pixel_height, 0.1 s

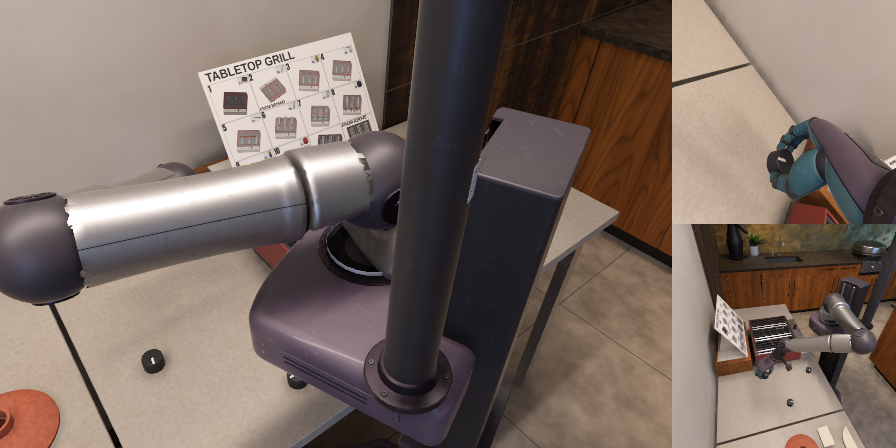R -316 678 759, 13 98 15, -75 0 67, 31, tips 15 23 124, 23 68 125, 7 69 125, -10 43 56, -22 42 51. Base. Camera 833, 0 64 77, 100 -1 0

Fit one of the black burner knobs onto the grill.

R184243165500524500486t501520495i499490497m500490496r500500500l501499500
